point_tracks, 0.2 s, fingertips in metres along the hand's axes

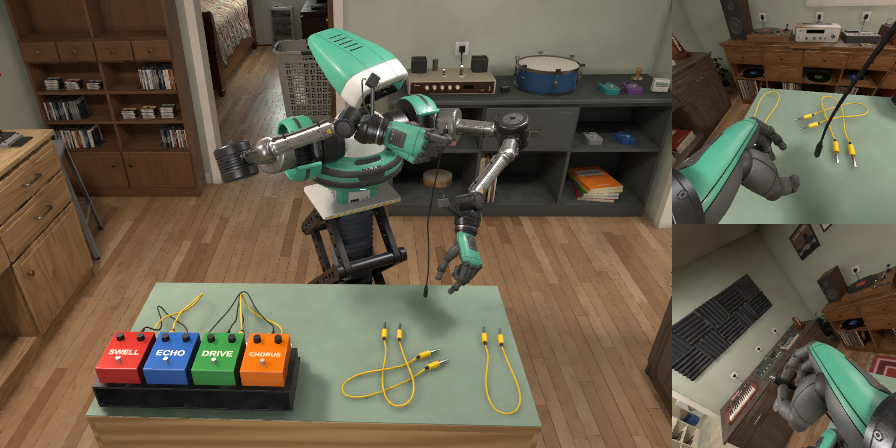R 245 -188 1203, 90 0 44, 39 47 -79, 0, tips 17 35 106, 20 55 108, 7 45 62, -10 43 56, -22 41 51. L 285 151 1422, -50 81 29, -39 -52 76, 27, tips 15 -18 125, 15 -76 126, 6 -44 74, -10 -40 66, -21 -39 60. Base. Camera 992, -3 -85 -53
0: (400.5, 133.7, 1.149)
1: (444.1, 135.8, 1.210)
2: (449.2, 139.0, 1.195)
3 thumb: (0.017, 0.035, 0.106)
4 index: (0.020, 0.055, 0.108)
5 middle: (0.007, 0.045, 0.062)
6 ring: (-0.010, 0.043, 0.056)
7 little: (-0.022, 0.041, 0.051)
10: (471.6, 244.3, 1.387)
11: (440.0, 276.0, 1.439)
12: (449.9, 286.9, 1.404)
13 thumb: (0.015, -0.018, 0.125)
14 index: (0.015, -0.076, 0.126)
15 middle: (0.006, -0.044, 0.074)
16 ring: (-0.010, -0.040, 0.066)
17 little: (-0.021, -0.039, 0.060)
base: (0.000, 0.000, 0.000)

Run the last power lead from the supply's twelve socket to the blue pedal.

0: (400.3, 134.0, 1.149)
1: (443.9, 136.1, 1.210)
2: (449.0, 139.3, 1.194)
3 thumb: (0.018, 0.042, 0.103)
4 index: (0.020, 0.048, 0.103)
5 middle: (0.007, 0.045, 0.063)
7 little: (-0.021, 0.041, 0.051)
10: (460.4, 249.3, 1.370)
11: (429.3, 281.4, 1.423)
12: (437.7, 291.2, 1.393)
13 thumb: (0.015, -0.023, 0.124)
14 index: (0.015, -0.070, 0.125)
